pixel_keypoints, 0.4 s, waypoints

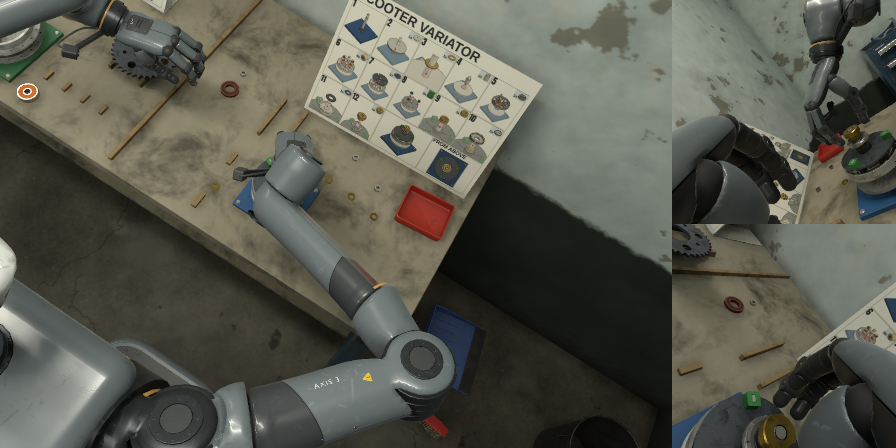R -103 -104 1094, -18 38 91, 7 -92 40, 47, tips 17 15 124, 26 78 125, 6 79 124, -13 40 67. L -289 -278 1072, 37 48 80, -89 -5 44, 31, tips 17 -23 123, 26 -70 124, 6 -71 125, -15 -71 121. Base. Camera 1106, 17 -38 -91

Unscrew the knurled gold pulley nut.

R451370501433435500459401502t500500500i500500500m500500500r500500500 L306208500338281499357278501t500500500i500501500m500500500r500500500 B500500500
